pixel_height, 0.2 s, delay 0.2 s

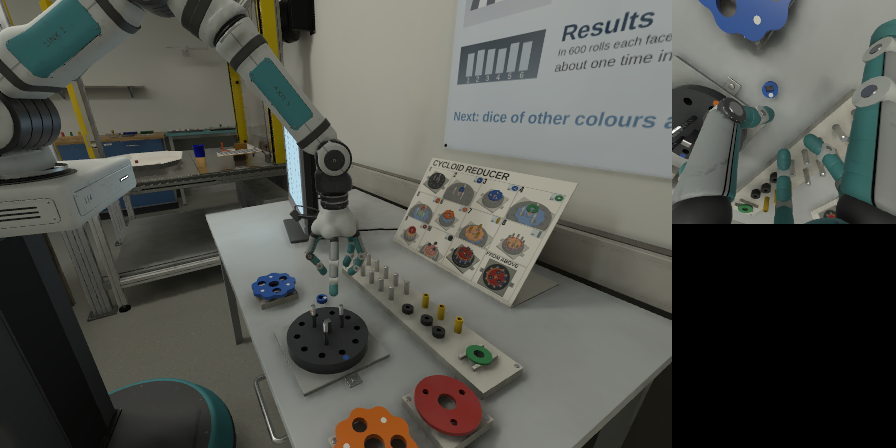R -8 350 615, 1 100 0, 97 -1 25, 50, tips 0 -32 146, 113 -36 129, 20 27 146, -20 27 146, -113 -36 129. Base. Camera 436, -1 37 93, 100 3 0

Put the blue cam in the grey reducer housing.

R324271078501587500493t500503501i500499500m498498500r502498500l500499500
